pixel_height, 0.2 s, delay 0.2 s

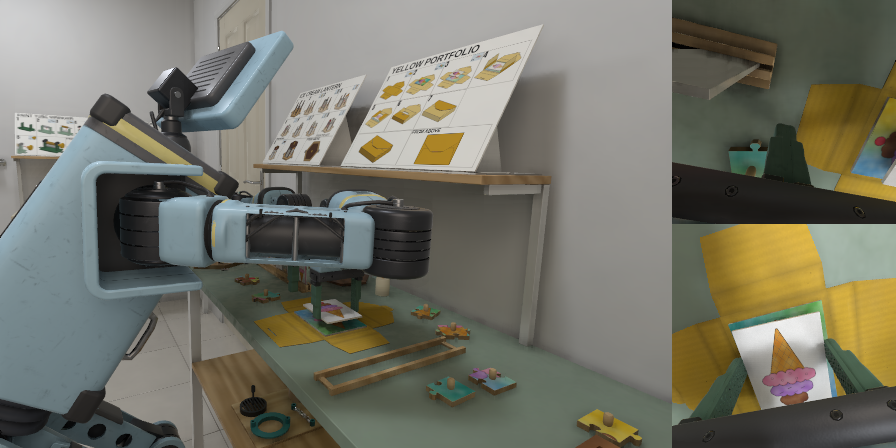R 9 318 851, 0 100 0, -87 0 -50, 84. L -103 324 1022, 0 100 0, 52 0 -85, 0. Base. Camera 355, 0 15 99, 100 -3 0

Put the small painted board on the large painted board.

R333311028500497500491 L292288024500500500501 B500500500
